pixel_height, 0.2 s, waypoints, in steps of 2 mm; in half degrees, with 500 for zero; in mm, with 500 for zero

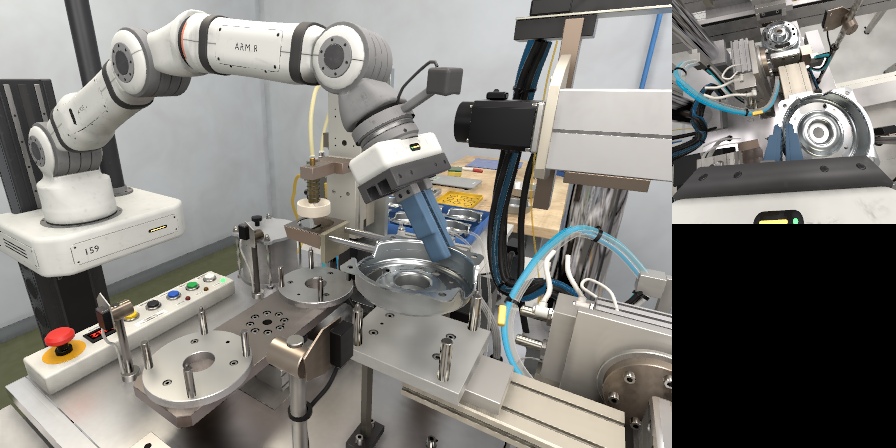R 110 166 382, 41 84 -36, -66 0 -75, 4. Camera 1316, 0 34 94, 100 0 0

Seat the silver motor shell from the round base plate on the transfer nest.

R447255571499499500496
